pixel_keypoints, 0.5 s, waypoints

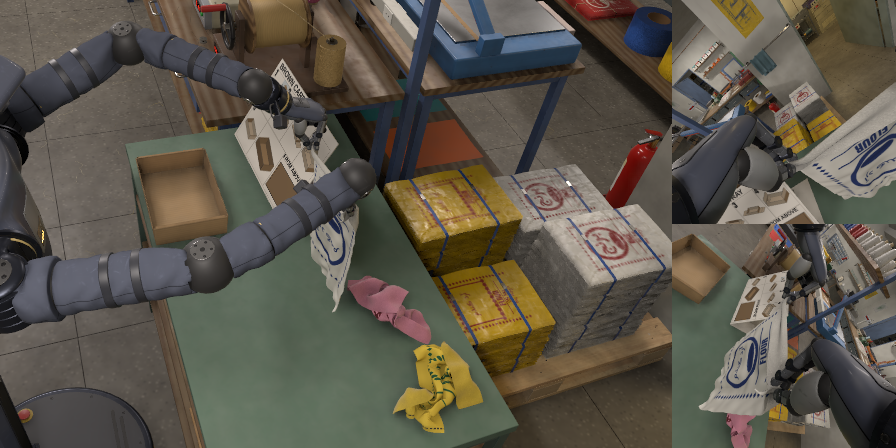R 27 -36 1465, 8 64 77, -11 -76 64, 0, tips 13 36 125, 24 48 125, 6 50 127, -10 43 56, -22 42 51. L -51 -188 1602, 8 64 77, -93 33 -17, 0, tips 15 -36 124, 24 -48 125, 5 -40 121, -10 -43 56, -22 -42 51. Base. Camera 2270, 11 -69 -72

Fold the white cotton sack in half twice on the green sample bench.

R515417508522481506520468509t505524490i496489495m498486491r500500499l500500500 L479321508481381508489377508t502477490i495511495m499502498r500500500l501501500
